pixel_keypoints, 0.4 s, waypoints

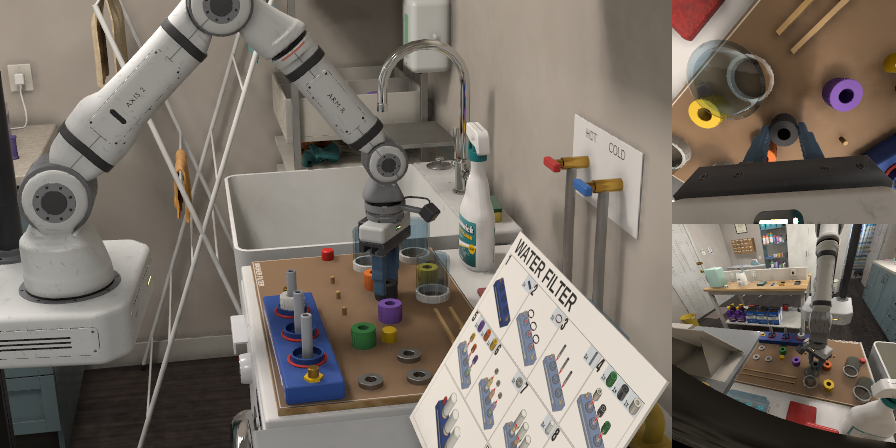R 87 103 1732, 3 94 33, -47 30 -83, 38. Base. Camera 708, -3 -94 -33

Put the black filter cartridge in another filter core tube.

R547485498551579489545586507 B500500500
